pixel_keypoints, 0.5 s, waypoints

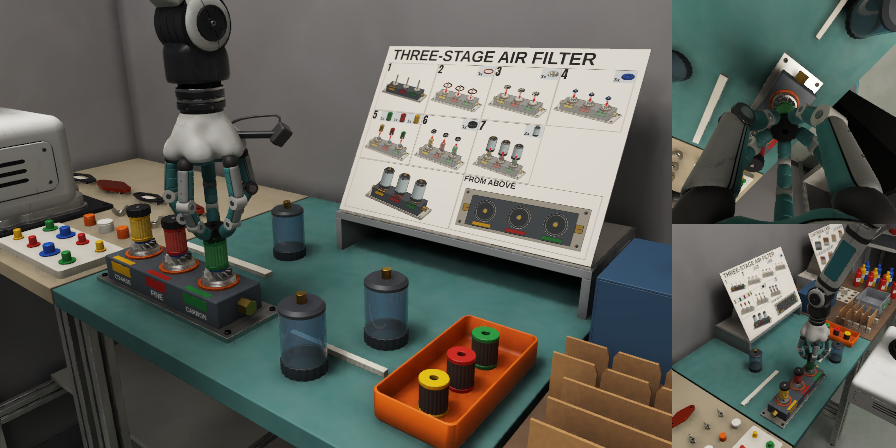R -162 -1 785, 3 94 34, -86 20 -48, 29, tips 0 -21 146, 21 -7 147, 14 19 147, -13 19 147, -21 -7 146. Base. Camera 391, -3 -94 -33

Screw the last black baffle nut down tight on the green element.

R369370503391501493365506512t500513493i482506490m489485490r512485491l516505491 B500500500
